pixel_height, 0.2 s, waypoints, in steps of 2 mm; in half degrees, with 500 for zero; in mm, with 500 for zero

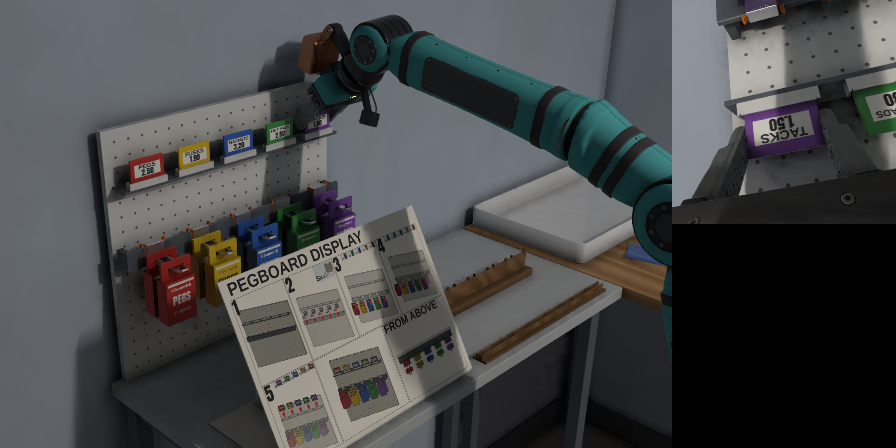R -34 470 1564, -49 70 51, -72 0 -70, 60. Camera 1672, 0 40 92, 100 0 0

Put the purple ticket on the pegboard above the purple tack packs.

R316118601499500499520
